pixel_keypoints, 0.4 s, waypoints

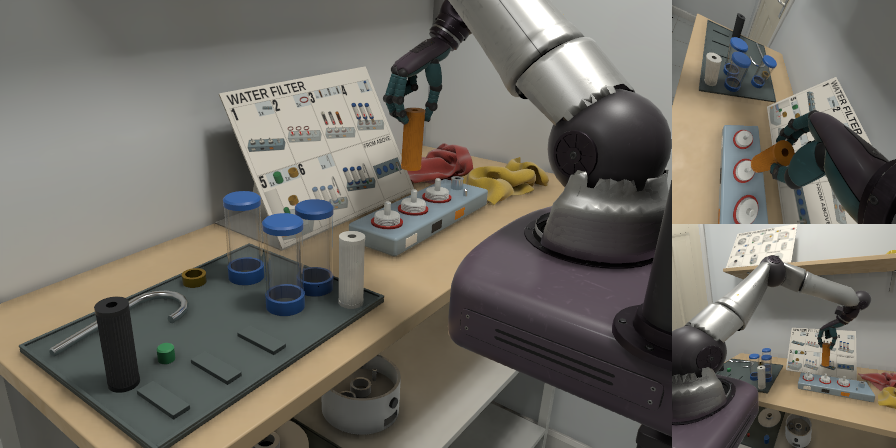R 142 -198 1120, 0 92 39, -96 10 -24, 30, tips 15 23 124, 24 67 125, 6 68 125, -10 42 56, -22 42 51. Base. Camera 484, 0 -92 -39

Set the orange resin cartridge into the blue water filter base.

R607243561612339552593338565t502519495i499490497m500492497r500500500l500500500
